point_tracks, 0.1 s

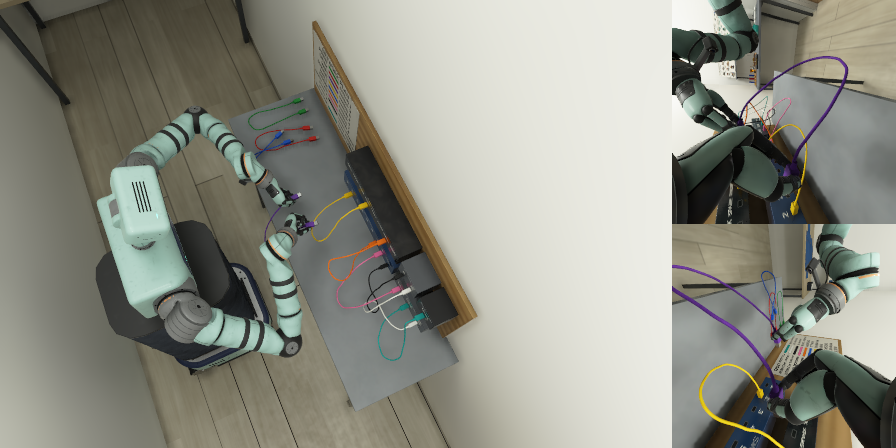R -89 4 1596, 66 7 75, -28 -90 33, 2, tips 13 29 104, 13 51 105, 5 38 53. L -147 -86 1689, 57 3 82, -41 -86 31, 4, tips 12 -28 104, 13 -50 105, 5 -38 53. Base. Camera 2576, 2 -35 -94
0: (278.1, 221.8, 1.506)
1: (307.5, 227.5, 1.592)
2: (305.7, 221.1, 1.600)
3: (0.013, 0.029, 0.104)
4: (0.013, 0.051, 0.105)
5: (0.005, 0.038, 0.053)
10: (266.4, 194.5, 1.590)
11: (289.6, 194.2, 1.693)
12: (292.3, 200.2, 1.685)
13: (0.012, -0.028, 0.104)
14: (0.013, -0.050, 0.105)
15: (0.005, -0.038, 0.053)
base: (0.000, 0.000, 0.000)

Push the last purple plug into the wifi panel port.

0: (284.6, 232.9, 1.477)
1: (314.3, 239.3, 1.561)
2: (313.0, 233.3, 1.568)
3: (0.016, 0.054, 0.093)
4: (0.018, 0.026, 0.093)
10: (271.3, 207.0, 1.560)
11: (294.0, 207.1, 1.663)
12: (296.4, 212.3, 1.657)
13: (0.013, -0.040, 0.100)
14: (0.015, -0.038, 0.101)
